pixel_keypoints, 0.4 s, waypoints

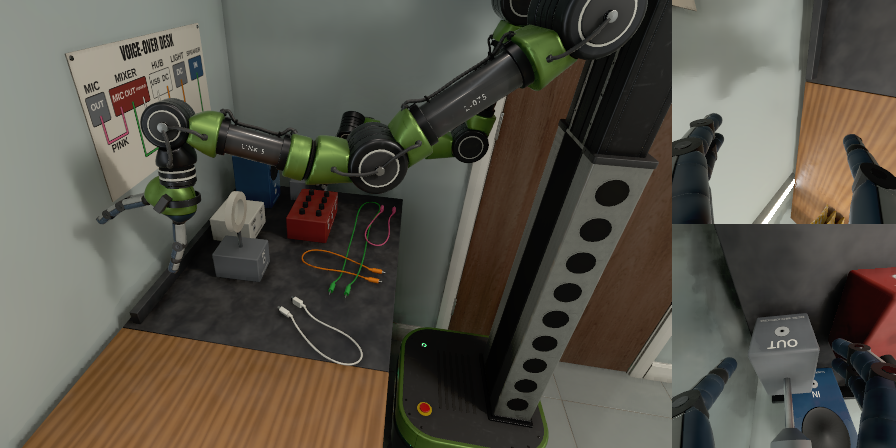R -41 -164 1366, -44 72 54, -14 53 -83, 104, tips 0 -61 146, 12 60 147, -12 60 147. L -359 31 738, -65 67 37, 75 64 16, 126, tips 0 75 145, 12 -74 147, -12 -74 147. Base. Camera 688, 2 -84 -54

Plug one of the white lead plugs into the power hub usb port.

R497400518485429519479455514t500500500i500500500m500500500 L338457500 B500500500
